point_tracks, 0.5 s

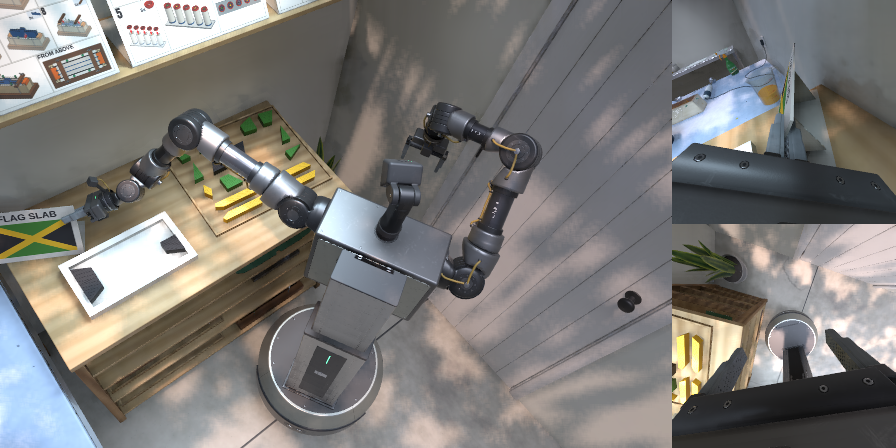R 284 -211 1741, -17 52 84, 92 39 -5, 110. L -823 -17 1580, -91 41 -9, -29 -47 83, 3. Base. Camera 1574, 17 -52 -84
0: (431.1, 137.1, 1.640)
1: (401.5, 153.1, 1.744)
2: (437.3, 167.9, 1.737)
10: (102.9, 201.5, 1.591)
11: (66.2, 215.7, 1.590)
12: (65.2, 219.1, 1.571)
base: (0.000, 0.000, 0.000)

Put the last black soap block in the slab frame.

0: (431.1, 137.1, 1.640)
1: (401.6, 153.1, 1.744)
2: (437.4, 167.9, 1.738)
10: (115.0, 186.7, 1.623)
11: (79.5, 203.0, 1.617)
12: (79.2, 205.8, 1.601)
